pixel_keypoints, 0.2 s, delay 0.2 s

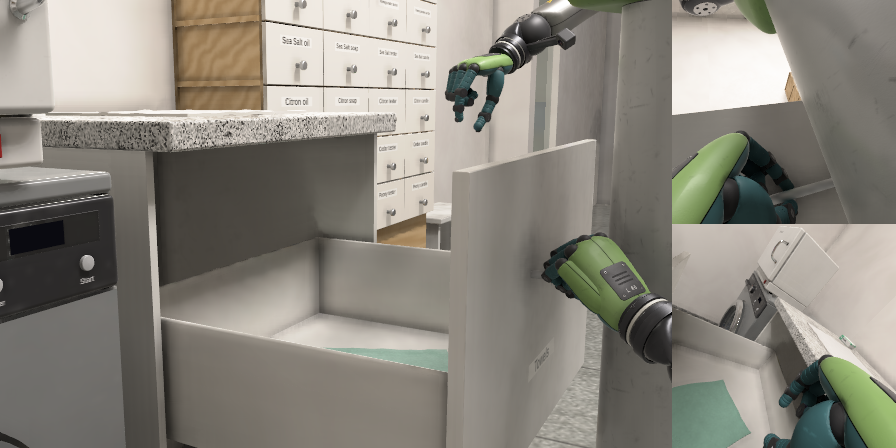R 224 -177 1214, -26 96 -6, -78 -25 -57, 18, tips 15 23 124, 15 69 125, 6 44 74, -10 40 66, -21 39 60. L 270 58 865, -30 14 94, 34 94 -3, 0, tips 13 -34 122, 17 -55 124, 7 -45 63, -10 -43 56, -22 -42 51. Camera 923, 0 -99 -17

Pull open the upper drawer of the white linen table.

R644273494635380497622370495t500499500i500500500m500500500r500500500l500500500 L808563384753607402740554407t502512502i498483502m499501509r500502504l500502504
